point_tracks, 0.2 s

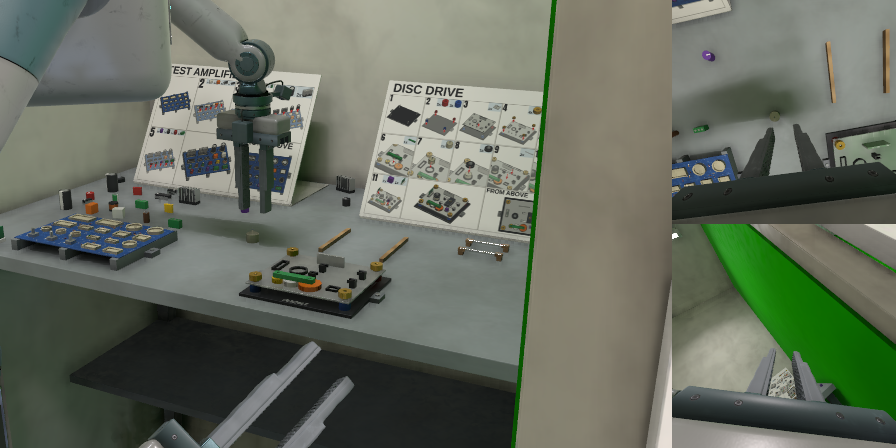R -13 130 696, 65 -62 44, 69 73 2, 30. L -149 -37 1475, -1 95 31, 89 15 -44, 35. Base. Camera 512, 1 -95 -31
0: (222.1, 478.8, 0.644)
1: (300.3, 352.0, 0.696)
2: (340.2, 393.8, 0.697)
10: (252.6, 138.7, 1.438)
11: (266.7, 205.1, 1.463)
12: (241.4, 200.9, 1.487)
base: (0.000, 0.000, 0.000)

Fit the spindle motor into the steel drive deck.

0: (222.2, 478.8, 0.644)
1: (300.5, 352.1, 0.696)
2: (340.3, 393.9, 0.697)
10: (249.8, 141.7, 1.462)
11: (263.6, 207.0, 1.487)
12: (238.9, 202.6, 1.512)
